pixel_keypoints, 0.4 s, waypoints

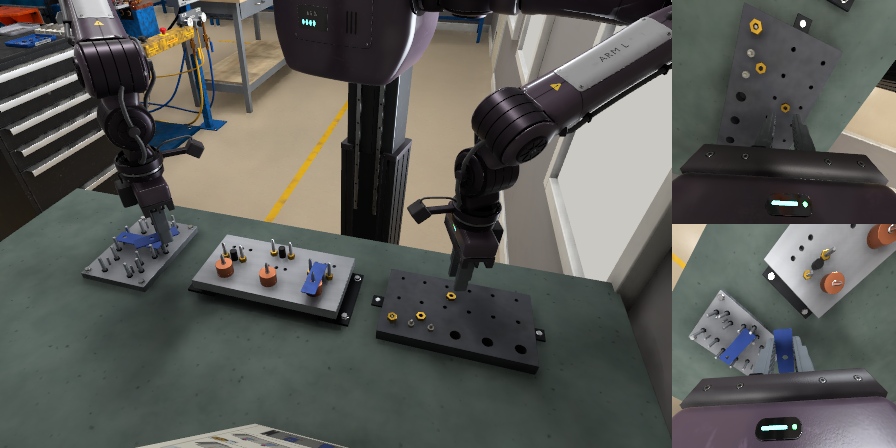R -308 13 729, 0 79 62, 55 52 -66, 24. L 205 89 688, 0 79 62, -2 -62 79, 24. Base. Camera 571, 0 -79 -61

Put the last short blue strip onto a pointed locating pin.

R342425496354509482363515511 L635493500 B500500500
